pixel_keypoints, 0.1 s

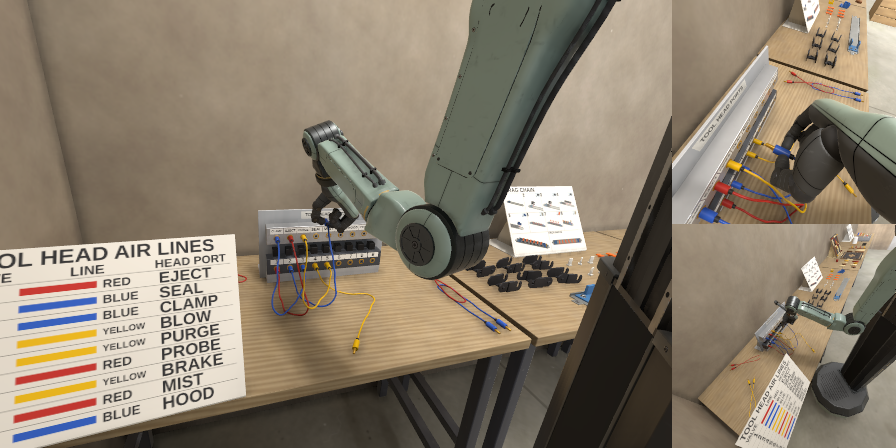R -29 9 824, -46 71 53, 88 28 39, 2, tips 24 40 129, 25 68 131, 8 54 76, -13 52 67. Base. Camera 491, 6 -94 -32

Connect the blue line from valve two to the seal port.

R508454506486504507490506503t501506498i501495498m500499501r500500500 B500500500
